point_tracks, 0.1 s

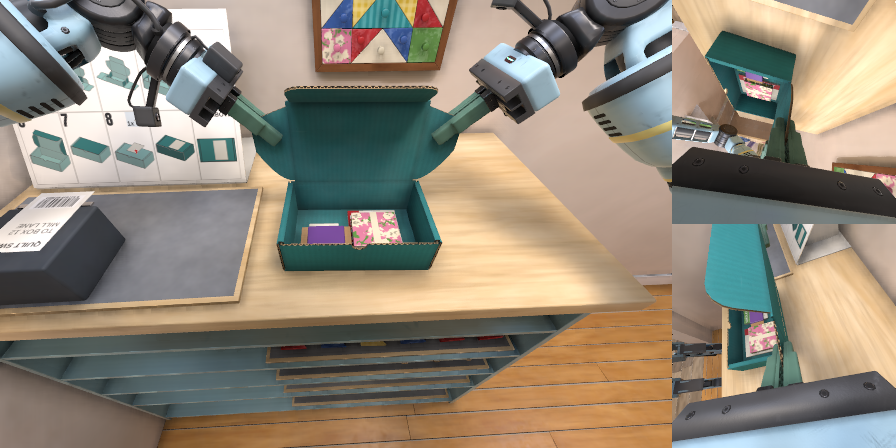R 154 -134 384, -70 51 50, 1 -70 72, 2. L -92 -131 382, 71 48 52, -6 -70 71, 2. Base. Head -3 46. Camera 1182, 0 -70 -72
0: (528.1, 65.5, 0.324)
1: (442.5, 135.1, 0.376)
2: (438.2, 128.3, 0.392)
10: (189.3, 68.2, 0.320)
11: (272.4, 129.6, 0.390)
12: (270.6, 136.5, 0.374)
base: (0.000, 0.000, 0.000)
head: (-0.051, 0.800)

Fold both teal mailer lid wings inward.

0: (530.5, 67.2, 0.319)
1: (441.8, 135.4, 0.376)
2: (438.8, 129.2, 0.390)
10: (187.3, 70.2, 0.314)
11: (271.7, 130.4, 0.388)
12: (271.1, 136.7, 0.374)
